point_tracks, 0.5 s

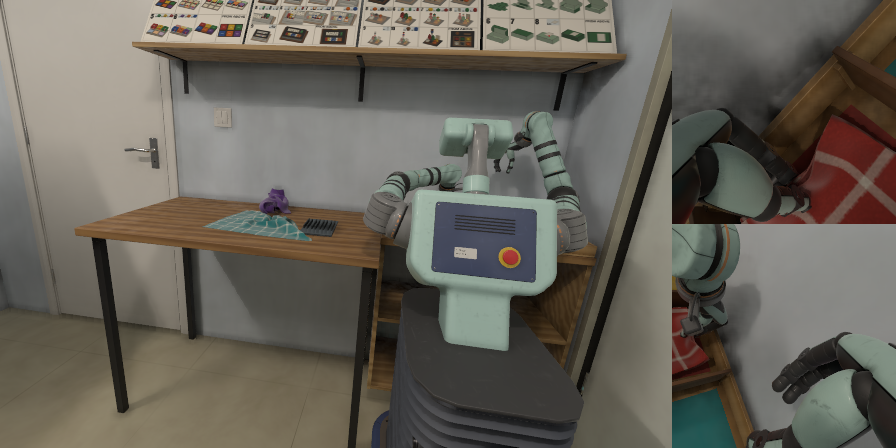R 654 -213 1294, -6 96 27, -36 -27 89, 34, tips 13 16 105, 17 63 105, 4 63 105. L 476 -36 1448, -8 99 8, -14 7 -99, 0, tips 11 -29 106, 16 -42 105, 2 -42 106. Base. Camera 1158, 6 -96 -27
0: (508.0, 137.1, 1.262)
1: (507.7, 169.6, 1.269)
2: (496.4, 167.9, 1.318)
3: (0.013, 0.016, 0.105)
4: (0.017, 0.063, 0.105)
5: (0.004, 0.063, 0.105)
10: (446.4, 187.5, 1.439)
11: (443.8, 215.0, 1.438)
12: (443.0, 214.8, 1.458)
13: (0.011, -0.029, 0.106)
14: (0.016, -0.042, 0.105)
15: (0.002, -0.042, 0.106)
base: (0.000, 0.000, 0.000)

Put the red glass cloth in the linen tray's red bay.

0: (508.0, 137.2, 1.261)
1: (507.7, 169.6, 1.270)
2: (496.4, 167.9, 1.318)
5: (0.004, 0.063, 0.106)
10: (446.6, 187.8, 1.434)
11: (443.9, 215.4, 1.434)
12: (443.1, 215.1, 1.454)
13: (0.014, -0.042, 0.101)
14: (0.017, -0.038, 0.103)
15: (0.004, -0.041, 0.104)
